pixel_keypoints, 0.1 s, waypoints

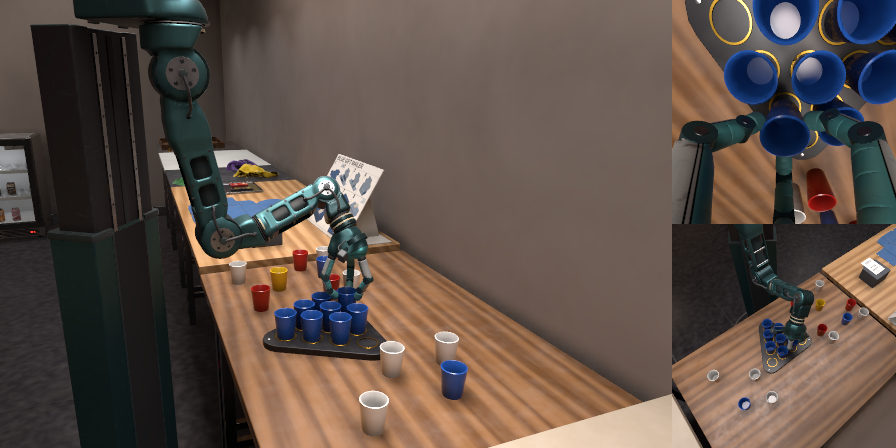R 28 162 1216, -1 96 26, -78 -17 60, 43, tips 0 -30 152, 27 15 152, -26 15 152. Base. Camera 1352, 1 -96 -27

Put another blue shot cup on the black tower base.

R511535502519610506502601499t500506498i491495497m508496498 B500500500
